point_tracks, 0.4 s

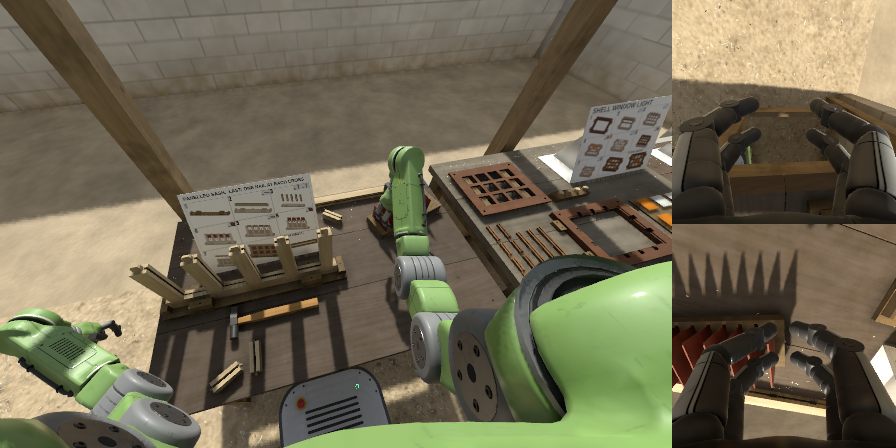R 188 -16 839, 0 60 80, -86 40 -31, 12, tips 18 -14 146, 18 14 147, -18 14 147, -18 -14 147. L -678 366 704, -14 55 82, -25 -82 51, 50, tips 18 33 147, 18 -33 146, -18 -33 146, -18 33 147. Base. Head -14 53. Camera 1539, 0 -61 -80
0: (395.0, 194.9, 0.743)
1: (391.6, 216.8, 0.844)
2: (384.5, 220.4, 0.834)
3: (0.018, -0.014, 0.146)
4: (0.018, 0.014, 0.147)
5: (-0.018, 0.014, 0.147)
6: (-0.018, -0.014, 0.147)
10: (76.0, 340.3, 0.605)
11: (109.6, 333.7, 0.722)
12: (103.7, 359.4, 0.686)
13: (0.018, 0.033, 0.147)
14: (0.018, -0.033, 0.146)
15: (-0.018, -0.033, 0.146)
16: (-0.018, 0.033, 0.147)
base: (0.000, 0.000, 0.000)
head: (-0.247, 0.919)

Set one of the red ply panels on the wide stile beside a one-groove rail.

0: (391.2, 186.4, 0.765)
1: (388.3, 208.7, 0.866)
2: (381.4, 212.1, 0.856)
3: (0.018, -0.014, 0.147)
